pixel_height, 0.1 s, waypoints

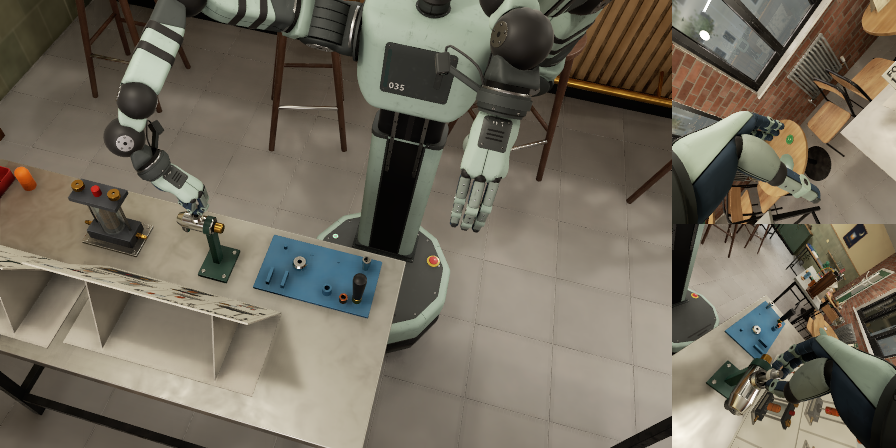R -250 914 667, -1 100 0, 94 1 -33, 11, tips 13 26 104, 20 51 105, 5 48 105, -8 36 47. L 197 574 454, 0 100 0, 27 0 96, 81, tips 13 10 103, 18 -89 104, 3 -89 105, -11 -90 102. Base. Camera 1126, 4 82 57, 100 -4 0

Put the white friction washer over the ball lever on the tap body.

R192206206500499500489t501510498i499493498m500496499r500500500 L464192551500500500500 B501500500
